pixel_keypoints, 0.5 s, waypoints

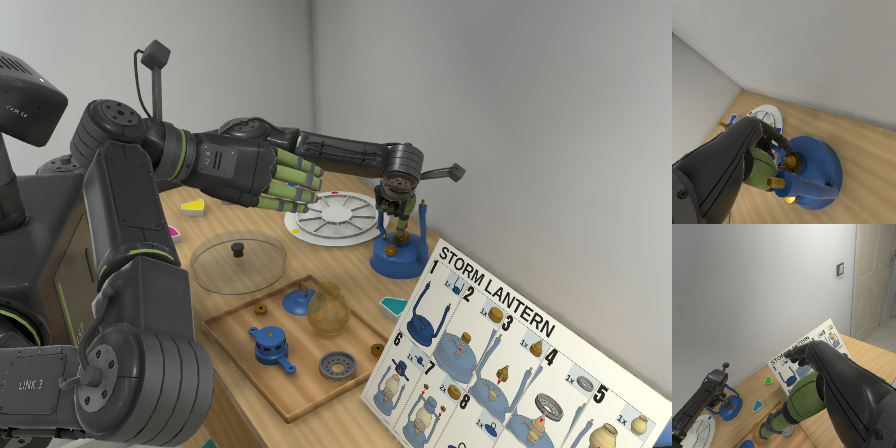R -81 -68 907, 30 11 95, 94 15 -32, 96, tips 15 -12 123, 21 106 124, 4 106 125, -13 107 122, -28 104 102. L 136 6 1472, 2 85 53, 3 53 -85, 8, tips 7 -31 125, 23 -64 126, 7 -45 69, -9 -41 62, -21 -40 56. Base. Camera 870, -2 -85 -53

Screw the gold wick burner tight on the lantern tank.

L566426500565506502564499498t510486496i495515496m500500499r500500500l500500499 B500500500
